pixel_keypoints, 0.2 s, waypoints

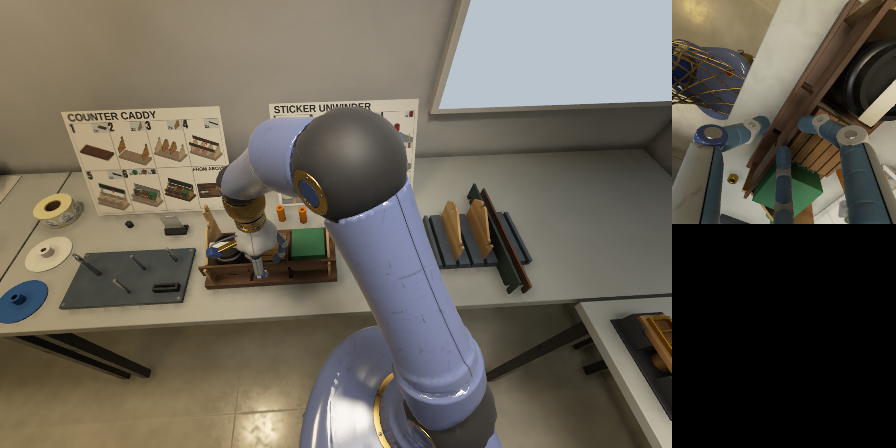R -167 93 723, 1 65 76, -7 -76 64, 37, tips 0 -27 146, 23 14 147, -23 13 146. Base. Camera 743, 0 -60 -80

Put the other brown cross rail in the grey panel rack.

R419513510429577506431542512t500500500i500500500m500500500 B500500500
